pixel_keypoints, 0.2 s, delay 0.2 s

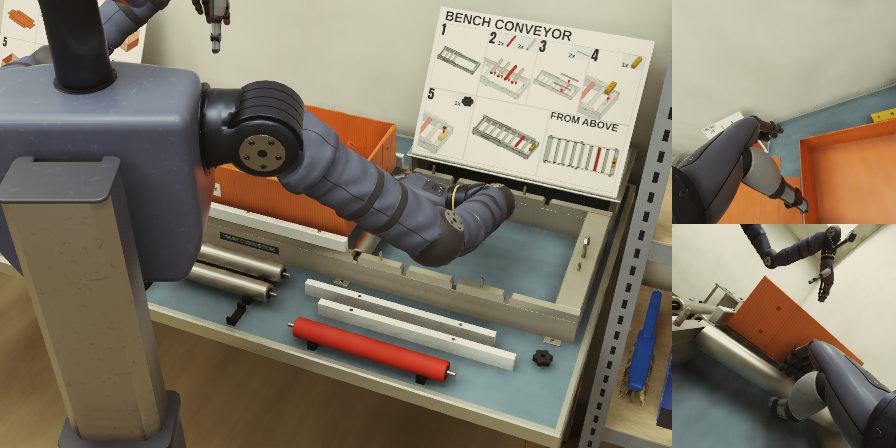R 100 -20 1749, -59 42 69, -70 -70 -17, 41, tips 15 18 124, 21 74 126, 4 74 126, -12 74 121, -28 75 110. L -221 -363 1691, 2 79 62, -3 62 -78, 96, tips 15 12 123, 21 -106 124, 4 -106 125, -13 -107 122, -28 -104 102. Base. Camera 1132, -2 -78 -62

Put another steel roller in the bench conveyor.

R592440498561496498542467499t500502500i500499500m500500500r500500500l500501500 L377132500 B500500500
